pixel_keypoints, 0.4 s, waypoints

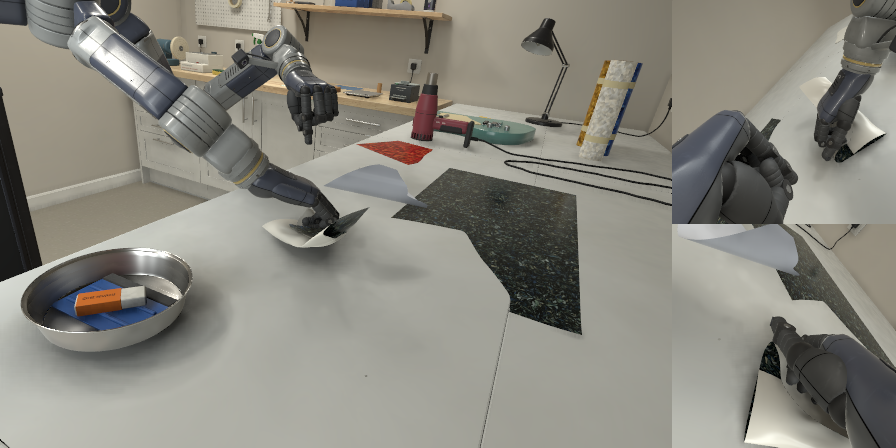R -60 23 648, 7 88 46, 94 -22 27, 0, tips 64 95 80, 23 65 96, 5 67 102, -12 62 96, -30 57 83. L -48 -157 738, 11 99 4, -45 1 89, 0, tips 21 -44 80, 18 -47 124, 6 -43 75, -10 -40 66, -22 -39 60. Camera 282, 9 -91 -41

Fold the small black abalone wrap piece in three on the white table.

R453419525454524522466520523t500500499i501500501m501498501r499501500l500500500 L465272502471372502475369502t500500500i499500500m500500500r500500500l500500500
